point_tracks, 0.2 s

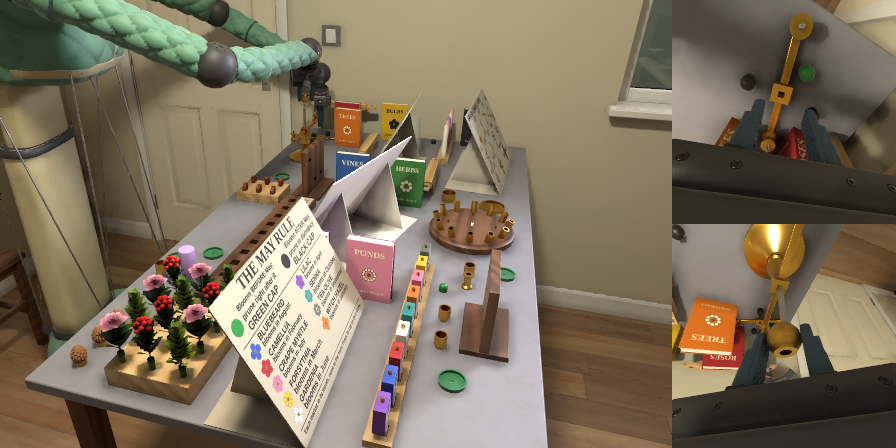R -115 -476 1955, -11 56 82, -97 11 -21, 36. L -66 -445 2269, 0 88 47, 5 -47 88, 43. Base. Camera 750, 0 -88 -47
0: (306.4, 70.6, 1.857)
1: (311.7, 95.9, 1.961)
2: (297.0, 96.7, 1.949)
10: (319.6, 93.5, 2.213)
11: (320.5, 118.9, 2.297)
12: (319.4, 123.2, 2.241)
base: (0.000, 0.000, 0.000)

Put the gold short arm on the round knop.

0: (306.4, 70.4, 1.856)
1: (310.5, 95.7, 1.959)
2: (298.2, 96.4, 1.950)
10: (319.8, 98.5, 2.221)
11: (320.7, 123.7, 2.305)
12: (319.5, 128.0, 2.250)
